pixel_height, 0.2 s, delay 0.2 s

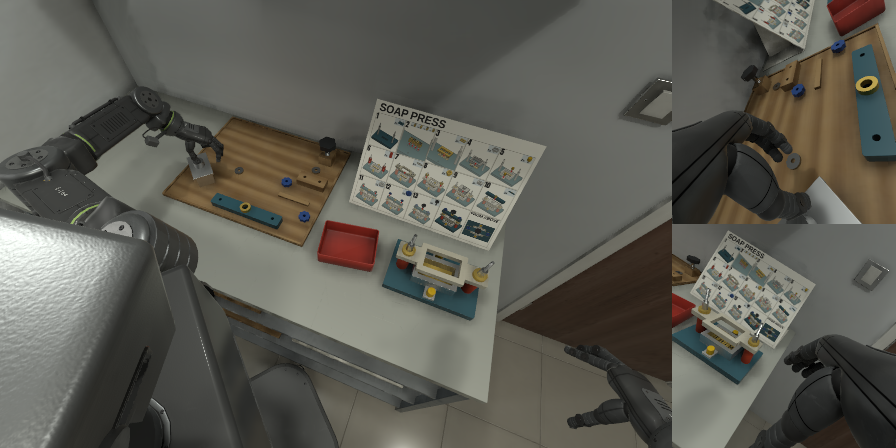R 375 502 53, -21 96 19, 31 -12 94, 81, tips 13 -10 103, 18 89 104, 3 90 105, -11 90 102, -24 88 86. L -341 651 644, 2 100 -3, -97 1 -25, 42, tips 13 -12 104, 20 -66 105, 5 -66 105, -8 -34 55, -18 -33 50. Base. Camera 753, 3 83 55, 100 -4 0

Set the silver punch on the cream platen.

R573385251500500500500t500500500 L195155092504506502501t500500500i500500500m500501500r500500500l500500500 B500500500
